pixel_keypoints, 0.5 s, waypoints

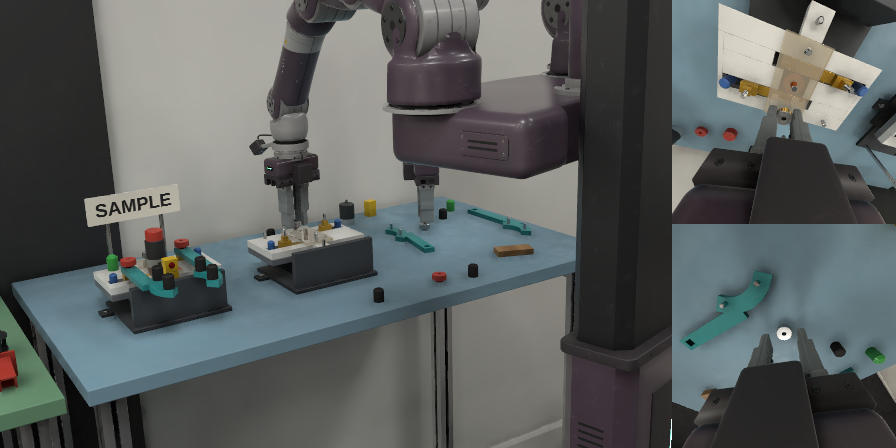R 192 -22 1844, 5 96 28, 0 -28 96, 37. L -79 -9 1654, 4 96 28, -79 21 -58, 21. Base. Camera 527, -5 -96 -27

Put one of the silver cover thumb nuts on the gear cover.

R587401500 L454400500446496497470487502 B500500500
